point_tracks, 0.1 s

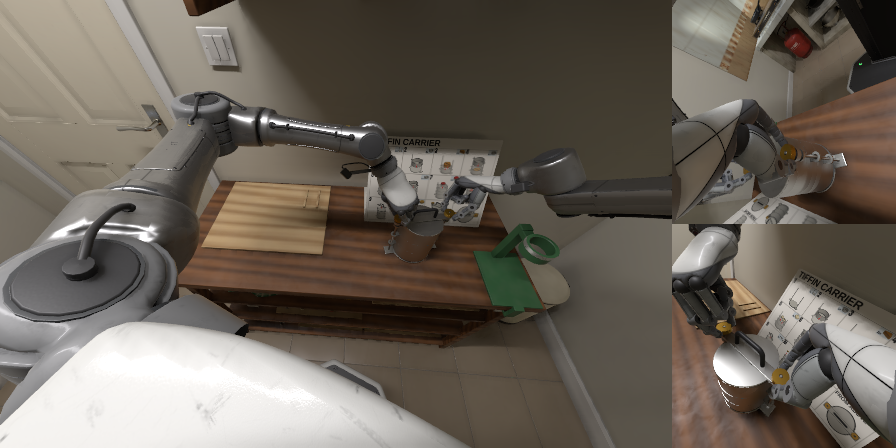R 331 -36 647, -30 72 62, -48 -68 56, 11, tips 15 31 134, 17 69 136, 7 47 73, -11 44 65. L 179 -19 633, 30 45 84, -48 -69 54, 11, tips 15 -32 134, 17 -70 135, 7 -47 73, -11 -44 64. Base. Head 25 51. Camera 659, 0 -63 -78
0: (478.6, 175.0, 0.572)
1: (453.7, 214.1, 0.638)
2: (445.4, 207.1, 0.656)
3: (0.015, 0.031, 0.134)
4: (0.017, 0.069, 0.136)
5: (0.007, 0.047, 0.073)
6: (-0.011, 0.044, 0.065)
10: (395.0, 191.9, 0.532)
11: (394.9, 212.5, 0.641)
12: (401.8, 219.9, 0.624)
13: (0.015, -0.032, 0.134)
14: (0.017, -0.070, 0.135)
15: (0.007, -0.047, 0.073)
16: (-0.011, -0.044, 0.064)
base: (0.000, 0.000, 0.000)
head: (0.440, 0.890)

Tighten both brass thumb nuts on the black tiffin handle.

0: (482.3, 178.3, 0.564)
1: (451.4, 213.4, 0.640)
2: (447.8, 208.4, 0.653)
3: (0.016, 0.042, 0.131)
4: (0.018, 0.058, 0.133)
5: (0.007, 0.047, 0.070)
6: (-0.011, 0.045, 0.063)
10: (392.9, 188.5, 0.539)
11: (397.4, 213.7, 0.638)
12: (400.1, 219.0, 0.626)
13: (0.015, -0.041, 0.131)
14: (0.018, -0.060, 0.133)
15: (0.007, -0.047, 0.071)
16: (-0.011, -0.045, 0.061)
